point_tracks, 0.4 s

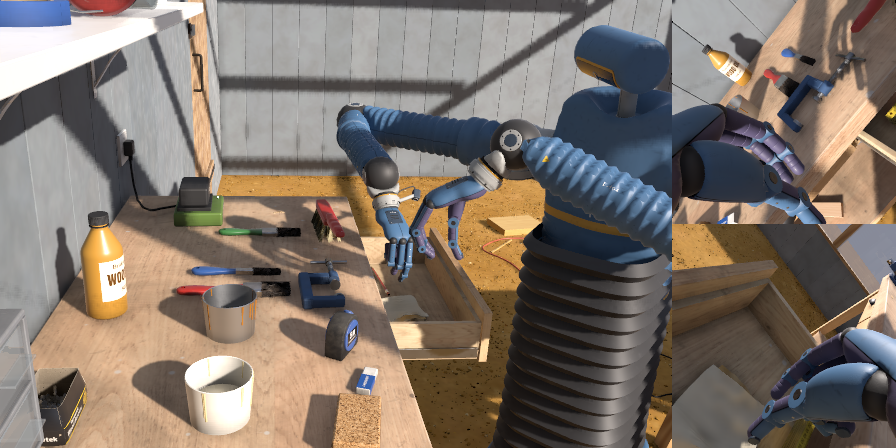R 143 114 1531, -4 94 34, 31 34 -89, 14, tips 16 21 144, 15 65 142, 6 34 80, -9 32 70. L 195 48 1200, -8 94 33, 99 10 -5, 36, tips 15 -9 144, 23 -60 142, 6 -60 142, -10 -61 138. Camera 742, 3 -94 -35
0: (399.4, 223.4, 1.490)
1: (393.0, 268.3, 1.546)
2: (398.6, 274.1, 1.516)
3: (0.016, 0.021, 0.144)
4: (0.015, 0.065, 0.142)
5: (0.006, 0.034, 0.080)
6: (-0.009, 0.032, 0.070)
10: (449.0, 187.0, 1.160)
11: (455.6, 250.6, 1.199)
12: (425.1, 247.6, 1.202)
13: (0.015, -0.009, 0.144)
14: (0.023, -0.060, 0.142)
15: (0.006, -0.060, 0.142)
16: (-0.010, -0.061, 0.138)

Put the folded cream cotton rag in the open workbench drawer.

0: (399.4, 223.4, 1.490)
1: (393.1, 268.3, 1.546)
2: (398.7, 274.1, 1.516)
3: (0.015, 0.018, 0.144)
5: (0.006, 0.034, 0.082)
6: (-0.009, 0.031, 0.070)
10: (459.9, 201.1, 1.190)
11: (458.9, 262.9, 1.226)
12: (441.9, 259.1, 1.237)
13: (0.015, -0.027, 0.144)
14: (0.023, -0.053, 0.142)
15: (0.006, -0.053, 0.142)
16: (-0.010, -0.054, 0.138)
